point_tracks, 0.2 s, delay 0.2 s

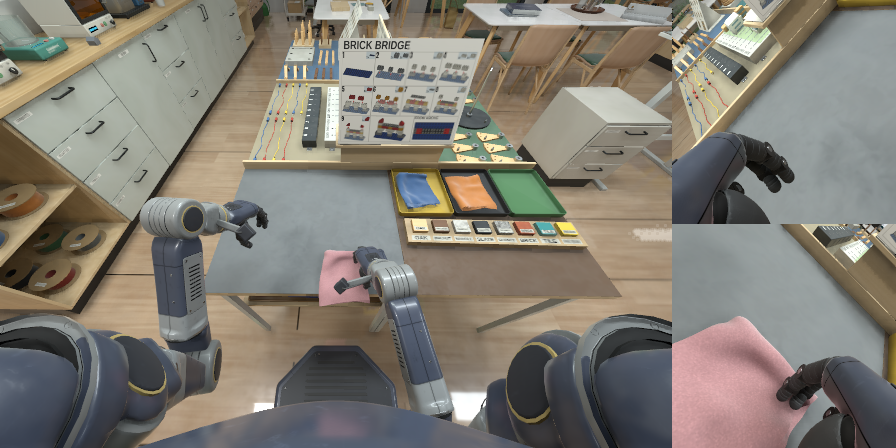R 78 144 669, -1 57 82, -19 -81 55, 68, tips 15 5 125, 24 87 126, 7 88 125, -10 40 64, -21 39 58. L -215 26 594, 0 58 81, -29 78 -56, 50, tips 15 -14 124, 24 -80 126, 7 -80 126, -10 -41 66, -22 -39 59. Base. Head 0 54. Camera 644, 0 -58 -81
0: (365.7, 252.7, 0.570)
1: (364.9, 285.1, 0.645)
2: (357.3, 257.9, 0.694)
3: (0.015, 0.005, 0.125)
4: (0.024, 0.087, 0.126)
5: (0.007, 0.088, 0.125)
6: (-0.010, 0.040, 0.064)
7: (-0.021, 0.039, 0.058)
10: (238.4, 203.1, 0.496)
11: (247.3, 243.7, 0.574)
12: (260.4, 222.4, 0.614)
13: (0.015, -0.014, 0.124)
14: (0.024, -0.080, 0.126)
15: (0.007, -0.080, 0.126)
16: (-0.010, -0.041, 0.066)
17: (-0.022, -0.039, 0.059)
base: (0.000, 0.000, 0.000)
head: (0.001, 0.949)

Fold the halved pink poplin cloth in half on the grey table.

0: (365.6, 253.3, 0.574)
1: (363.8, 282.1, 0.654)
2: (358.1, 261.3, 0.691)
3: (0.015, 0.018, 0.124)
4: (0.024, 0.080, 0.125)
5: (0.007, 0.080, 0.124)
6: (-0.010, 0.040, 0.060)
7: (-0.021, 0.039, 0.055)
10: (238.5, 203.0, 0.497)
11: (247.4, 243.6, 0.575)
12: (260.5, 222.3, 0.614)
13: (0.015, -0.015, 0.125)
15: (0.007, -0.079, 0.126)
16: (-0.010, -0.041, 0.067)
17: (-0.021, -0.039, 0.059)
